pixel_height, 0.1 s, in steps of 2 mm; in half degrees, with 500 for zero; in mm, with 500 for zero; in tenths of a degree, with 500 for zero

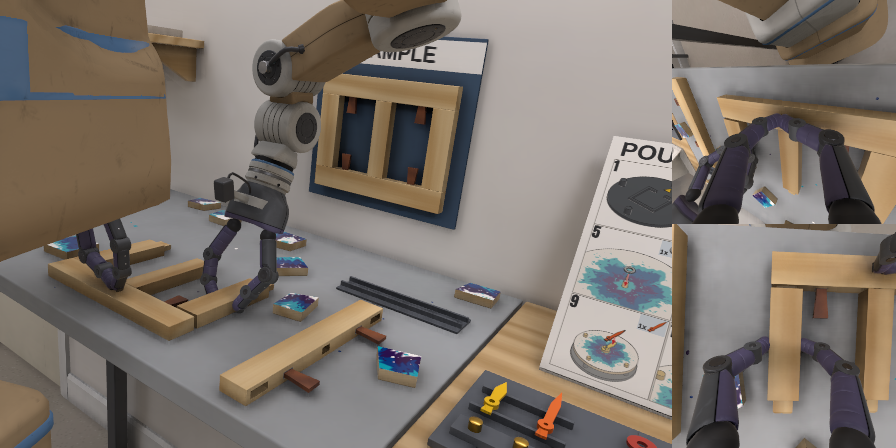R -110 288 615, -23 91 -34, -83 0 56, 29, tips 0 -22 145, 0 23 146. L -251 275 602, 36 90 -25, -74 43 52, 0, tips 0 0 142, 0 -8 146. Base. Camera 1125, 3 28 96, 99 -10 0

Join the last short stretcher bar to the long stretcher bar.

R224296418500500500486t500531485i500455474 L112286420500500501500t500476485i500543468 B500500500
